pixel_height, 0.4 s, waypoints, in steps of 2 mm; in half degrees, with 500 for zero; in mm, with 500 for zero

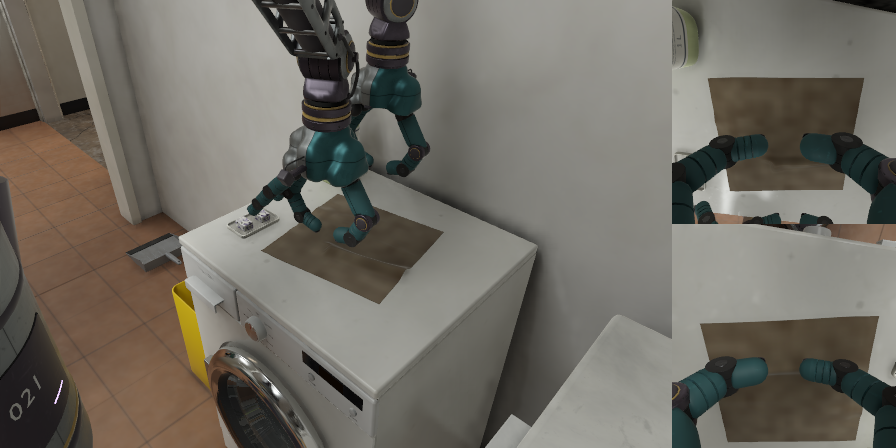R -16 566 793, 0 100 -1, -80 1 59, 35, tips 0 -33 208, 37 164 207, 0 30 210, -37 164 207. L 97 516 974, -1 100 -1, 81 1 -58, 35, tips 0 33 208, 37 -164 206, 0 -30 210, -37 -164 206. Camera 1506, 0 56 83, 100 0 0

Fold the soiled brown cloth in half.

R325242455501495500500i500500500m500500500r500500500 L378195460501497498501t500500500i500500500m500500500r500500500
